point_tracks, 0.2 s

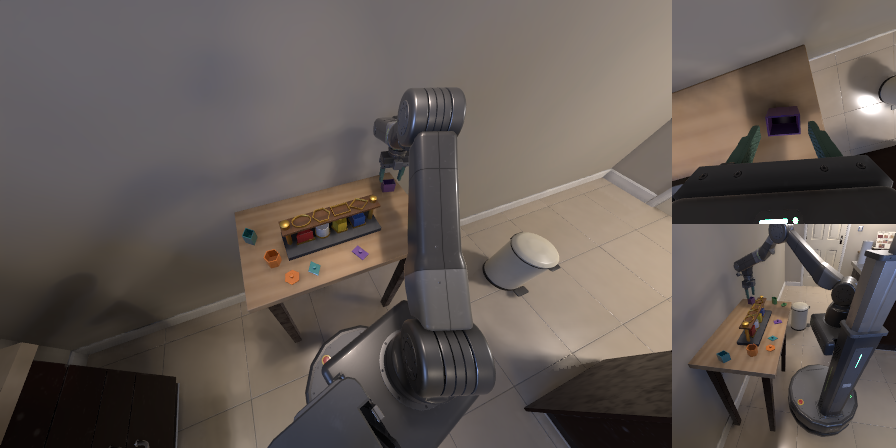R 229 -194 945, 0 61 79, 99 -10 8, 68. Base. Head 54 52. Camera 1519, 0 -61 -79
0: (395.4, 152.7, 0.850)
1: (379.1, 177.9, 0.942)
2: (399.3, 176.2, 0.949)
base: (0.000, 0.000, 0.000)
head: (0.950, 0.915)

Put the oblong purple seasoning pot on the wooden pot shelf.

0: (394.7, 154.6, 0.858)
1: (378.5, 179.5, 0.949)
2: (398.6, 177.8, 0.956)
